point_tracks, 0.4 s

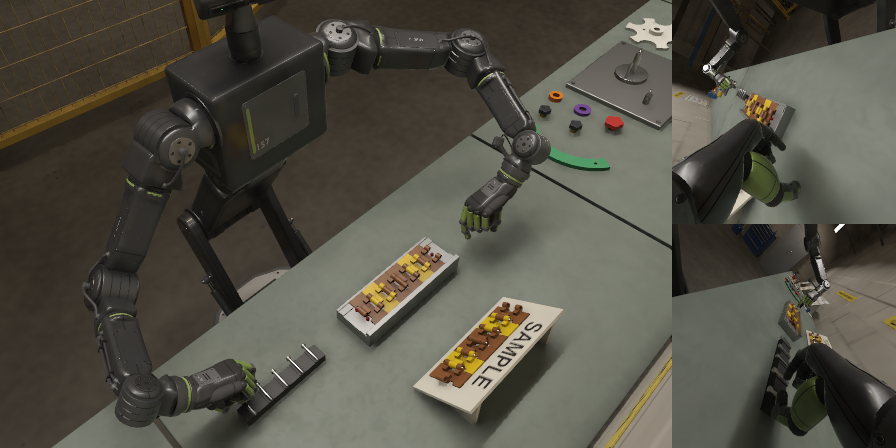R -176 326 1081, 39 62 68, 69 -69 24, 7, tips 18 31 106, 18 62 107, 6 43 74, -10 40 66, -21 39 60. L 337 15 1327, 11 82 56, 95 -26 19, 32, tips 15 -14 124, 15 -79 125, 7 -43 74, -10 -40 66, -21 -40 59. Base. Camera 1066, -3 -66 -75
0: (208.2, 366.6, 0.999)
1: (237.1, 400.5, 1.078)
2: (247.3, 389.8, 1.084)
3: (0.018, 0.031, 0.106)
4: (0.018, 0.062, 0.107)
5: (0.006, 0.043, 0.074)
6: (-0.010, 0.040, 0.066)
7: (-0.021, 0.039, 0.060)
10: (481.7, 185.3, 1.260)
11: (489.8, 226.7, 1.332)
12: (469.7, 232.5, 1.322)
13: (0.015, -0.014, 0.124)
14: (0.015, -0.079, 0.125)
15: (0.007, -0.043, 0.074)
16: (-0.010, -0.040, 0.066)
17: (-0.021, -0.040, 0.059)
base: (0.000, 0.000, 0.000)

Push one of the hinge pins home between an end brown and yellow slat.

0: (209.6, 371.4, 1.020)
1: (237.8, 404.5, 1.099)
2: (248.0, 394.0, 1.105)
3: (0.018, 0.032, 0.106)
7: (-0.021, 0.039, 0.059)
10: (481.7, 185.3, 1.260)
11: (489.8, 226.6, 1.332)
12: (469.6, 232.5, 1.322)
14: (0.015, -0.080, 0.125)
16: (-0.010, -0.040, 0.065)
17: (-0.021, -0.039, 0.059)
